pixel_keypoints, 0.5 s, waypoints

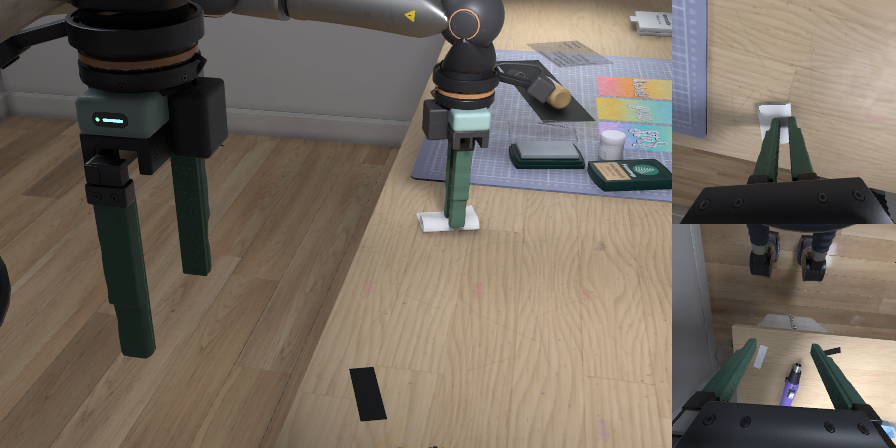R -102 42 523, 1 88 47, 23 -46 86, 80. L 136 -14 985, 0 87 50, 12 50 -86, 11. Camera 1231, -1 -88 -47

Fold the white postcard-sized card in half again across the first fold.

R313324501299672501364542501 L627321495622480489615459494
